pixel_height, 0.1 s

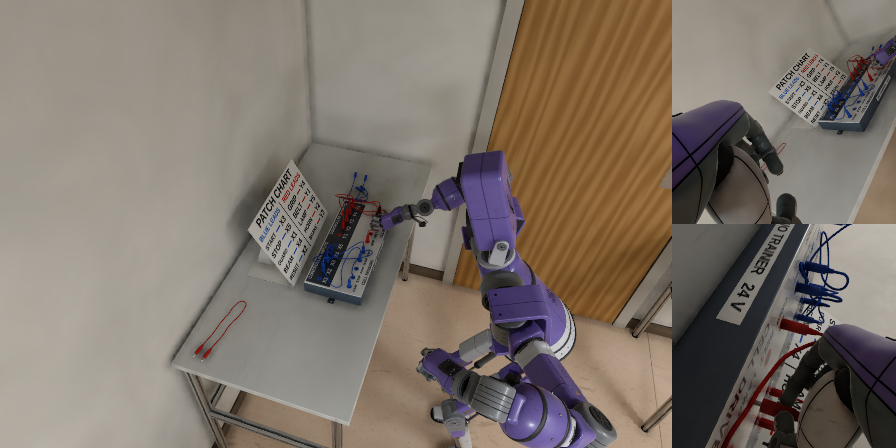R 137 1381 1417, -71 42 57, -63 0 -78, 0, tips 17 35 107, 18 56 110, 7 45 62, -10 44 55. L 217 1047 562, -15 96 22, 55 26 -80, 10, tips 17 -29 106, 18 -65 107, 6 -43 74, -10 -40 66. Base. Camera 1466, 0 70 71, 100 1 0

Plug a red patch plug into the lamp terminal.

R371221079500500500499t502510495i502489493m500500500r500499500 L432374419500500500501t499500500i500500500m500500499r500500500 B500500500
